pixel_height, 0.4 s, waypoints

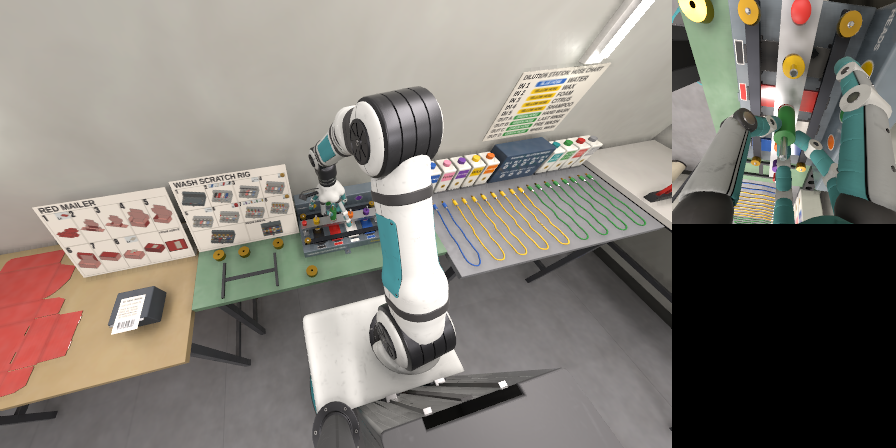R -9 685 555, 12 99 -3, 56 -4 83, 19, tips 0 -18 145, 89 -29 145, 11 15 146, -10 13 146, -89 -29 145. Base. Head -14 54. Camera 837, 0 81 58, 100 0 0

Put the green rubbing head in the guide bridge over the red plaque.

R333210147500500500486t500521487i500500500m488483488r511485490l500500500 B500500500
